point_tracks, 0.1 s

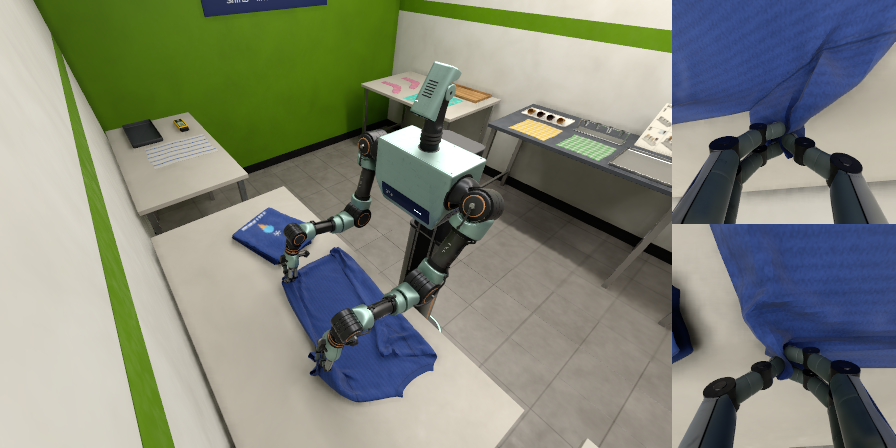R -208 229 1318, -21 81 55, 53 57 -63, 0, tips 0 -8 142, 12 8 144, -12 8 144. L -48 443 1005, -33 69 65, 17 72 -68, 0, tips 0 6 142, 12 -7 144, -12 -6 144. Base. Camera 1895, 0 -75 -67
0: (290.1, 255.4, 1.252)
1: (285.5, 274.9, 1.324)
2: (287.5, 278.0, 1.311)
3: (0.000, -0.008, 0.142)
4: (0.012, 0.008, 0.144)
5: (-0.012, 0.008, 0.144)
10: (332.3, 342.2, 0.928)
11: (320.9, 361.3, 0.999)
12: (320.1, 355.2, 1.012)
13: (0.000, 0.006, 0.142)
14: (0.012, -0.007, 0.144)
15: (-0.012, -0.006, 0.144)
base: (0.000, 0.000, 0.000)

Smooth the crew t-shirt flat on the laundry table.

0: (292.7, 253.7, 1.256)
1: (286.7, 273.5, 1.324)
2: (288.7, 276.7, 1.311)
3: (0.000, 0.014, 0.129)
4: (0.012, -0.009, 0.136)
5: (-0.012, -0.009, 0.136)
10: (338.7, 337.4, 0.928)
11: (325.3, 356.8, 0.998)
12: (324.2, 350.7, 1.011)
13: (0.000, -0.015, 0.130)
14: (0.012, 0.010, 0.136)
15: (-0.012, 0.012, 0.135)
